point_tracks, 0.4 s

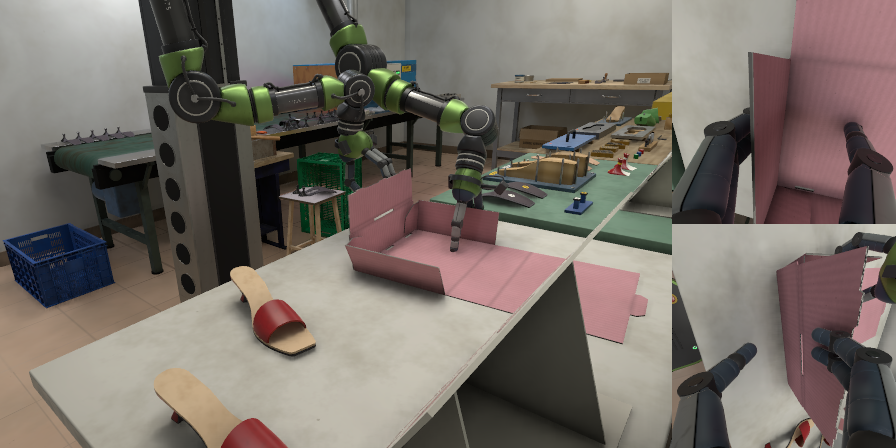R 93 -80 1082, 44 90 1, 68 -33 -66, 60, tips 0 -39 145, 12 38 147, -12 38 147. L 303 14 1064, 13 89 45, -57 43 -69, 75, tips 0 77 145, 12 -15 147, -12 -15 147. Base. Camera 1213, -4 -94 -34
0: (352.0, 142.9, 1.080)
1: (362.2, 195.2, 1.108)
2: (387.4, 182.3, 1.055)
3: (0.000, -0.039, 0.145)
4: (0.012, 0.038, 0.147)
5: (-0.012, 0.038, 0.147)
10: (466.4, 181.1, 1.010)
11: (458.3, 238.6, 1.031)
12: (473.8, 220.5, 1.097)
13: (0.000, 0.077, 0.145)
14: (0.012, -0.015, 0.147)
15: (-0.012, -0.015, 0.147)
base: (0.000, 0.000, 0.000)

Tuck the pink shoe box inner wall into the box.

0: (351.3, 142.7, 1.075)
1: (361.3, 195.2, 1.103)
2: (386.7, 182.5, 1.050)
3: (0.000, -0.039, 0.146)
4: (0.012, 0.039, 0.147)
10: (465.0, 183.5, 1.006)
11: (458.3, 240.4, 1.034)
12: (473.1, 221.0, 1.095)
13: (0.000, 0.074, 0.146)
14: (0.012, -0.014, 0.147)
15: (-0.012, -0.013, 0.147)
